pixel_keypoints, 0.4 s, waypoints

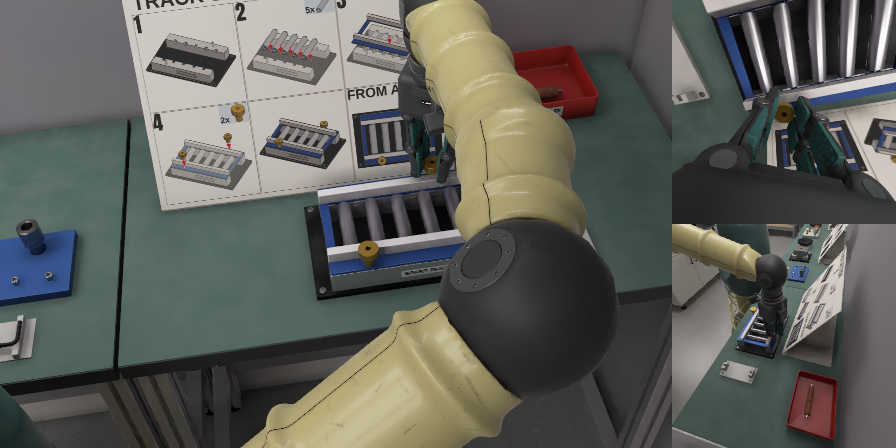R 129 -87 1100, 7 66 75, -93 -22 28, 22. Camera 1700, -7 -66 -74

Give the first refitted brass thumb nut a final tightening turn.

R597295500617407498575395502
